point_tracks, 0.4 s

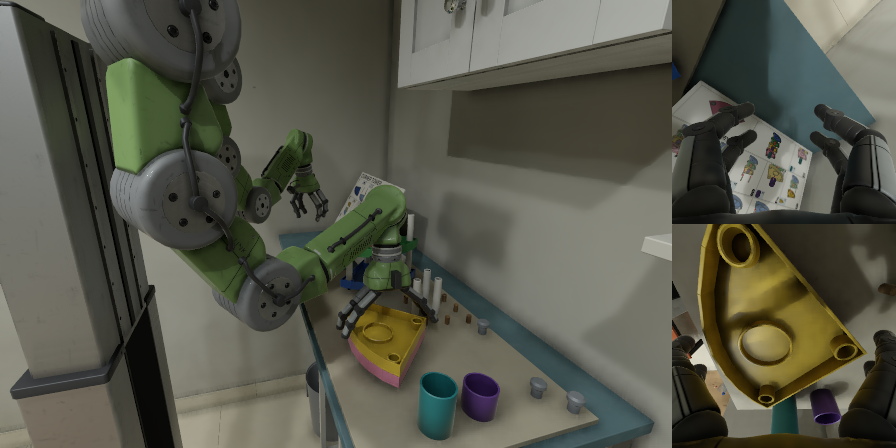R 109 217 695, 4 99 16, 96 -8 26, 126, tips 18 -97 130, 18 98 132, -18 98 131, -18 -98 132. L -89 -35 1171, 12 88 45, -84 -16 53, 66, tips 18 41 147, 18 -41 147, -18 -41 147, -18 41 147. Base. Camera 478, 0 -96 -29
0: (385.9, 271.5, 0.676)
1: (353.8, 332.3, 0.676)
2: (418.1, 321.1, 0.714)
3: (0.018, -0.097, 0.130)
4: (0.018, 0.098, 0.132)
5: (-0.018, 0.098, 0.131)
6: (-0.018, -0.098, 0.132)
10: (304.3, 181.1, 1.117)
11: (300.3, 211.3, 1.194)
12: (319.7, 214.7, 1.149)
13: (0.018, 0.041, 0.147)
14: (0.018, -0.041, 0.147)
15: (-0.018, -0.041, 0.147)
16: (-0.018, 0.041, 0.147)
base: (0.000, 0.000, 0.000)

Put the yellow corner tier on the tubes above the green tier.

0: (385.3, 273.9, 0.678)
1: (353.3, 334.5, 0.679)
2: (417.4, 323.1, 0.716)
3: (0.018, -0.078, 0.144)
4: (0.018, 0.081, 0.142)
5: (-0.018, 0.081, 0.142)
6: (-0.018, -0.081, 0.142)
10: (304.3, 181.0, 1.117)
11: (300.2, 211.3, 1.193)
12: (319.6, 214.7, 1.148)
13: (0.019, 0.041, 0.147)
